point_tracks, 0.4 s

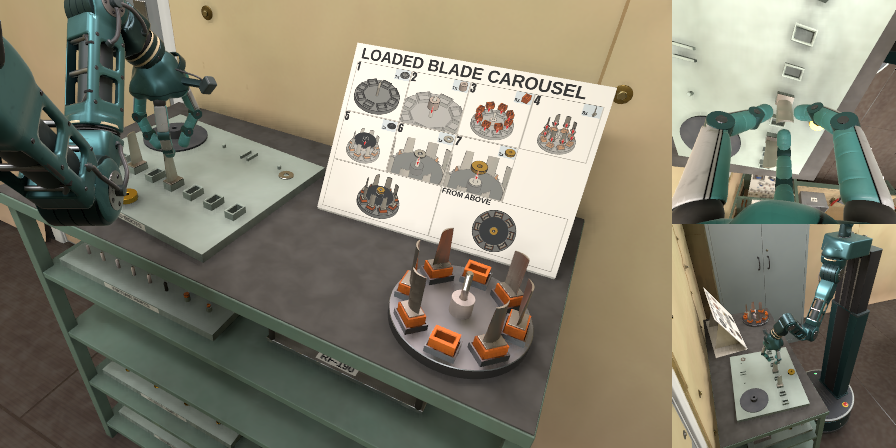R -293 -142 870, -4 80 59, -74 37 -56, 30, tips 0 -24 153, 20 11 152, -20 12 153. Base. Camera 523, 4 -80 -59
0: (157.4, 75.5, 0.798)
1: (182.1, 138.3, 0.883)
2: (155.7, 146.3, 0.856)
3: (0.000, -0.024, 0.153)
4: (0.020, 0.011, 0.152)
5: (-0.020, 0.012, 0.153)
base: (0.000, 0.000, 0.000)

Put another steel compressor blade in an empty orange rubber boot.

0: (159.4, 86.7, 0.810)
1: (183.5, 147.6, 0.895)
2: (157.4, 155.8, 0.867)
3: (0.000, -0.024, 0.152)
5: (-0.021, 0.012, 0.152)
